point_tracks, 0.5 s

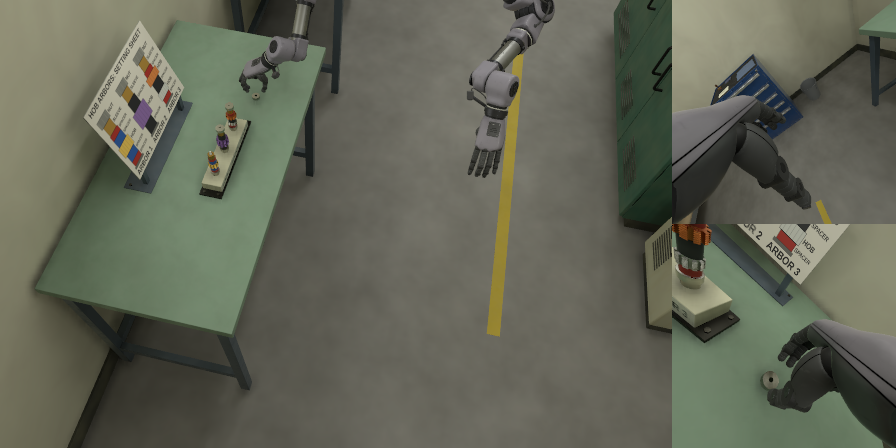R -302 -507 2151, -4 50 87, -100 -9 1, 43, tips 15 18 124, 23 76 125, 5 76 126, -11 40 66, -27 38 60. L 418 -201 1711, -3 50 87, 23 -84 49, 96, tips 15 12 123, 26 -105 124, 5 -106 125, -16 -106 122, -40 -102 103. Base. Camera 1677, 3 -50 -87
0: (251.5, 64.2, 2.047)
1: (262.8, 88.5, 2.151)
2: (246.0, 87.0, 2.151)
3: (0.015, 0.018, 0.124)
4: (0.023, 0.076, 0.125)
5: (0.005, 0.076, 0.126)
6: (-0.011, 0.040, 0.066)
7: (-0.027, 0.038, 0.060)
10: (485.8, 129.9, 1.607)
11: (477.5, 140.6, 1.740)
12: (473.1, 171.1, 1.683)
13: (0.015, 0.012, 0.123)
14: (0.026, -0.105, 0.124)
15: (0.005, -0.106, 0.125)
16: (-0.016, -0.106, 0.122)
17: (-0.040, -0.102, 0.103)
base: (0.000, 0.000, 0.000)

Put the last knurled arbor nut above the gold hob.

0: (251.6, 71.7, 2.079)
1: (260.3, 95.0, 2.183)
2: (248.4, 94.2, 2.183)
3: (0.015, 0.026, 0.124)
4: (0.023, 0.067, 0.125)
5: (0.005, 0.064, 0.126)
6: (-0.011, 0.040, 0.065)
7: (-0.027, 0.037, 0.060)
10: (485.7, 129.9, 1.607)
11: (477.5, 140.6, 1.740)
12: (473.0, 171.0, 1.683)
